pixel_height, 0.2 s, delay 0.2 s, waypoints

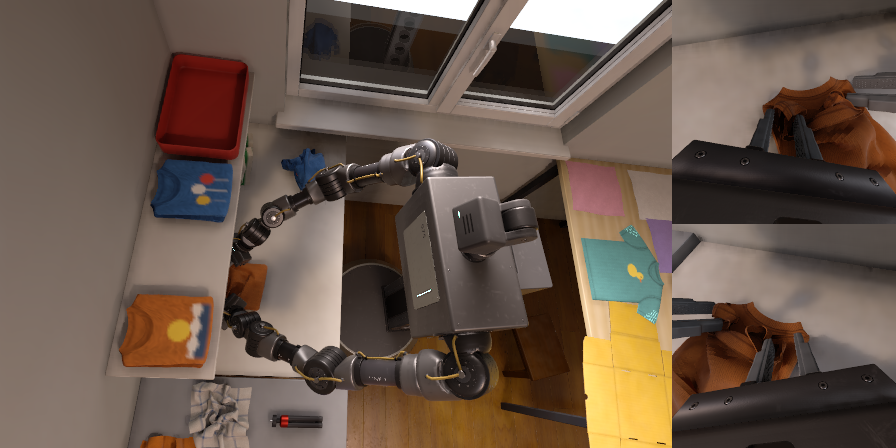R -217 1401 326, -62 68 -39, -53 0 85, 28. L -222 1402 193, -59 68 43, 59 1 80, 28. Base. Camera 1434, 13 93 33, 99 -14 0

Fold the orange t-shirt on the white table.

R218257051499500500500 L212301051500500500499 B500500499
